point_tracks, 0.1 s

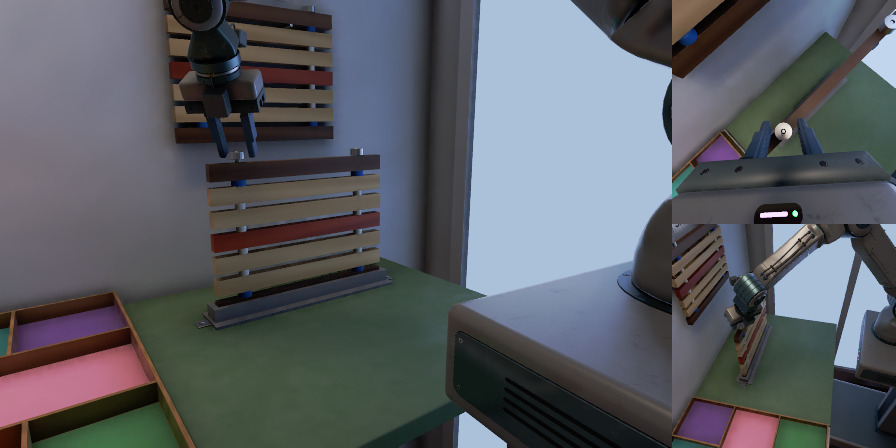R -159 -122 715, 7 75 66, 99 1 -12, 38. Base. Camera 315, -1 -98 -21
0: (218.7, 75.2, 0.636)
1: (219.2, 147.6, 0.718)
2: (254.0, 147.4, 0.712)
base: (0.000, 0.000, 0.000)

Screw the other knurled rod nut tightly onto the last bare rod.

0: (222.5, 71.7, 0.649)
1: (219.6, 147.9, 0.719)
2: (254.3, 147.6, 0.712)
